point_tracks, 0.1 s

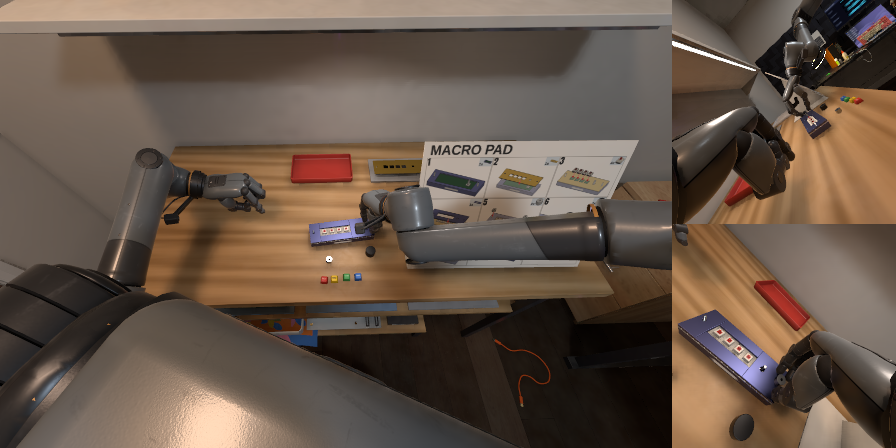R 89 -2 667, 1 56 83, -24 -80 54, 18, tips 16 29 124, 25 65 124, 6 63 124, -13 40 65. L -195 -42 664, 53 42 74, -84 37 39, 0, tips 23 -44 81, 23 -47 124, 6 -44 75, -13 -41 67. Head 22 56. Camera 594, 0 -56 -83
0: (375.2, 191.5, 0.567)
1: (371.8, 228.2, 0.657)
2: (367.1, 216.3, 0.677)
3: (0.016, 0.029, 0.124)
4: (0.025, 0.065, 0.124)
5: (0.006, 0.063, 0.124)
6: (-0.013, 0.040, 0.065)
10: (219.1, 181.4, 0.576)
11: (256.3, 208.3, 0.668)
12: (261.9, 205.2, 0.661)
13: (0.023, -0.044, 0.081)
14: (0.023, -0.047, 0.124)
15: (0.006, -0.044, 0.075)
16: (-0.013, -0.041, 0.067)
head: (0.382, 0.978)

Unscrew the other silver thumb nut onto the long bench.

0: (375.1, 191.5, 0.567)
1: (370.4, 228.3, 0.656)
2: (367.5, 216.1, 0.678)
3: (0.017, 0.029, 0.124)
5: (0.006, 0.064, 0.124)
6: (-0.013, 0.040, 0.066)
10: (219.1, 181.5, 0.576)
11: (256.2, 208.3, 0.668)
12: (261.9, 205.2, 0.661)
14: (0.024, -0.046, 0.123)
